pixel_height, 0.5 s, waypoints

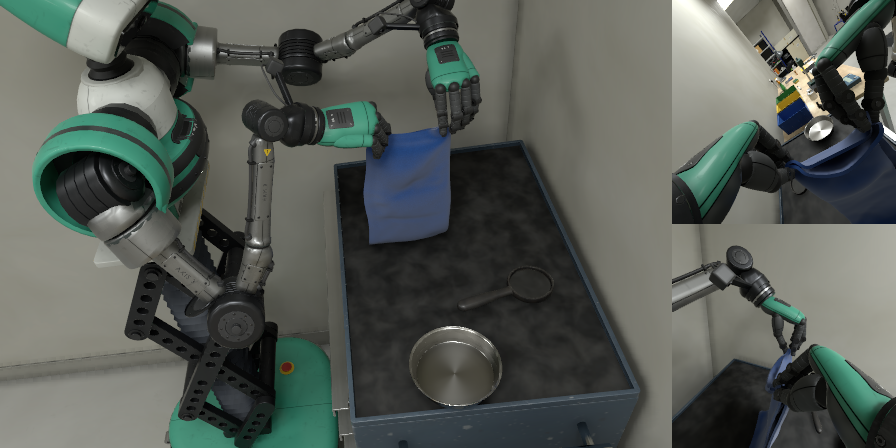R -14 590 828, 28 83 49, 95 -31 -3, 0, tips 15 39 126, 23 52 126, 4 51 126, -13 47 122, -28 49 109. L 113 592 835, 3 97 -25, -11 25 96, 0, tips 14 -35 125, 20 -52 126, 3 -49 126, -12 -47 122, -27 -49 109. Camera 889, -9 69 72, 99 13 0

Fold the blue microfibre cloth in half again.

R374134302538495506500t502519493i497488495m500495497r500500500l500500500 L446123300500500500499t502481494i499510496m501505498r500499500
